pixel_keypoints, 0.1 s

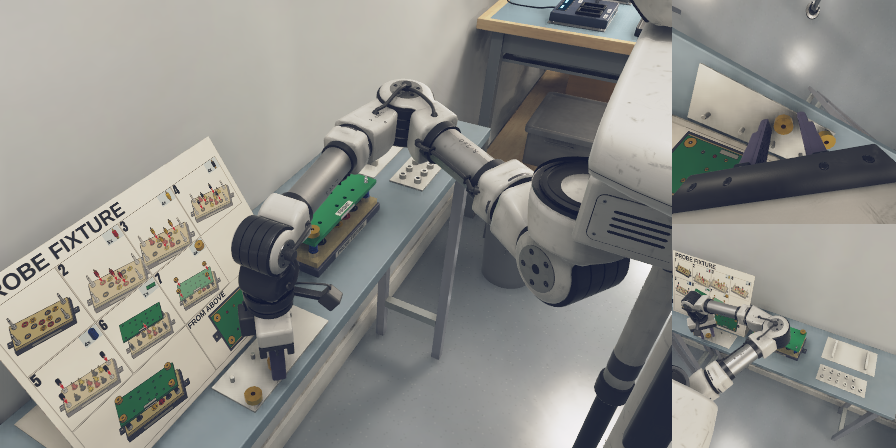R -89 203 866, 1 79 62, 20 60 -77, 38. Base. Camera 710, -1 -79 -61

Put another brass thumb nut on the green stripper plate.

R433616500
